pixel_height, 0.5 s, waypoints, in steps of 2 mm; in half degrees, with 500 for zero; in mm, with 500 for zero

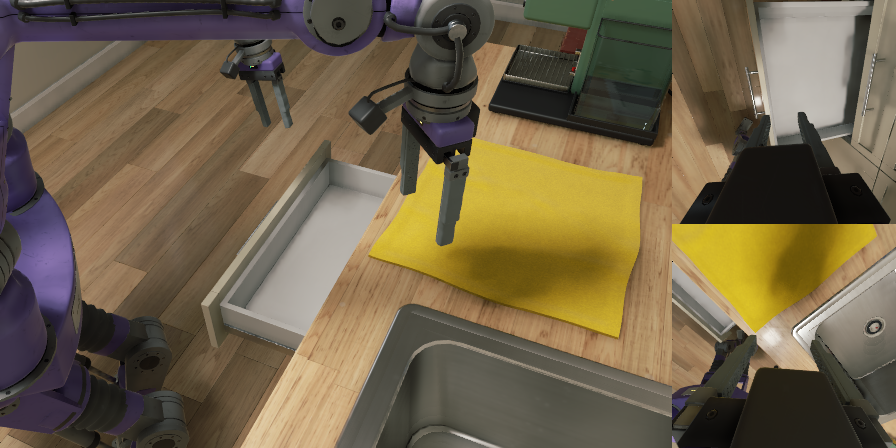R 97 484 529, 0 100 0, 36 0 -93, 80. L -127 717 1047, 19 98 -9, 89 -21 -39, 40. Camera 1532, -1 69 72, 100 1 0

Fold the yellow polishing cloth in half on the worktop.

R425206525500500500500 L273103427500500500499
